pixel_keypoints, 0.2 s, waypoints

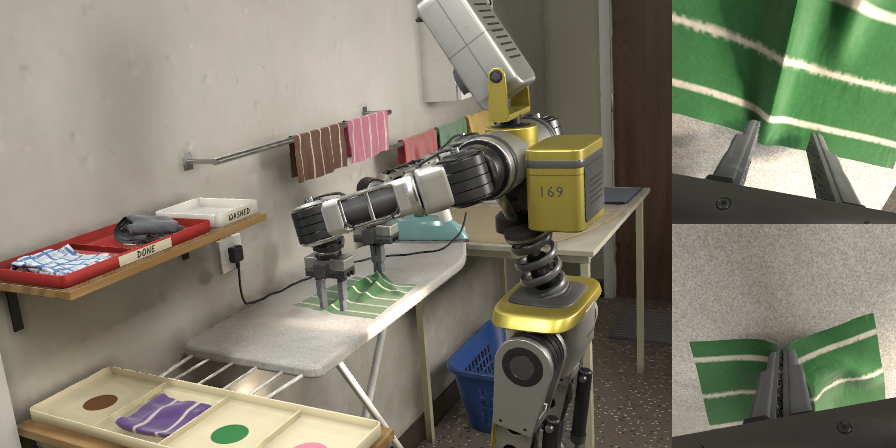R 113 114 1987, 11 97 23, 84 4 -55, 2. L -6 191 1823, 10 97 24, 84 5 -54, 46. Base. Camera 1513, -10 -97 -24

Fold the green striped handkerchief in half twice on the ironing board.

R538497500539563499545564501 L492548501509622501486617501 B500500500
